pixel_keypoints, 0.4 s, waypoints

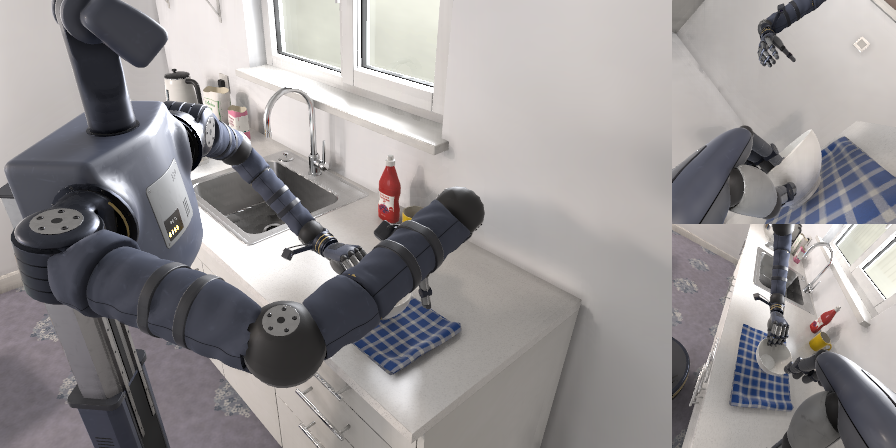R 137 100 916, 3 85 52, -24 -50 83, 96, tips 15 -13 123, 21 105 125, 4 106 126, -13 107 122, -28 104 102. L 57 157 1305, 51 84 -15, -36 37 86, 0, tips 15 -40 124, 19 -57 125, 4 -52 126, -12 -57 121, -28 -66 109. Camera 1789, -3 -85 -52

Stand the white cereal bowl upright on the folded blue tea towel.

R580496500t499500501i500501500m500499500l500500500 L497534503521595503523592503t500471485i501515494m500508495r500501500l499502500
